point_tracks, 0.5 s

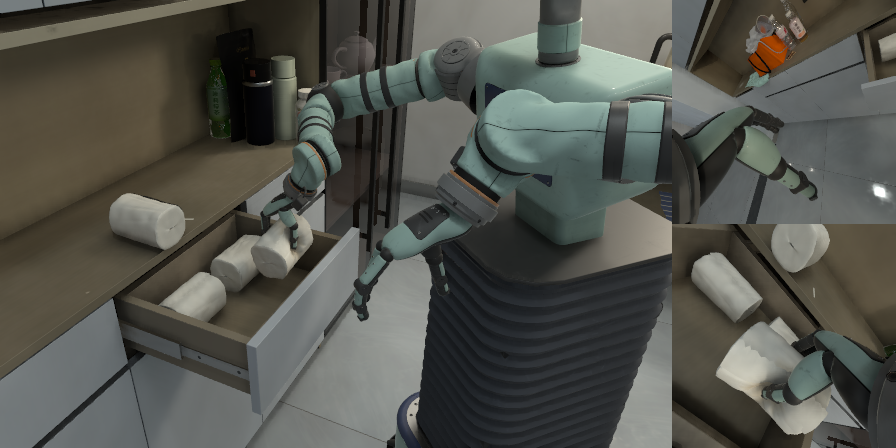R -108 36 1077, 11 89 44, -90 -10 43, 33, tips 13 13 105, 18 58 107, 2 58 107. L 73 79 589, -1 87 50, 94 -16 30, 81, tips 13 10 103, 18 -89 104, 3 -89 105. Camera 1367, 1 -87 -49
0: (271.1, 185.7, 1.024)
1: (292.1, 242.8, 1.065)
2: (269.6, 239.7, 1.088)
3: (0.013, 0.013, 0.105)
4: (0.018, 0.058, 0.107)
5: (0.002, 0.058, 0.107)
10: (411.2, 197.7, 0.530)
11: (442.5, 286.6, 0.605)
12: (359.1, 304.9, 0.574)
13: (0.013, 0.010, 0.103)
14: (0.018, -0.089, 0.104)
15: (0.003, -0.089, 0.105)

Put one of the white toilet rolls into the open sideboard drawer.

0: (272.9, 214.4, 1.053)
1: (296.9, 269.4, 1.091)
2: (267.8, 264.8, 1.120)
3: (0.012, 0.009, 0.104)
4: (0.017, 0.068, 0.105)
5: (0.004, 0.072, 0.104)
10: (411.0, 197.7, 0.530)
11: (442.4, 286.8, 0.605)
12: (358.9, 305.0, 0.574)
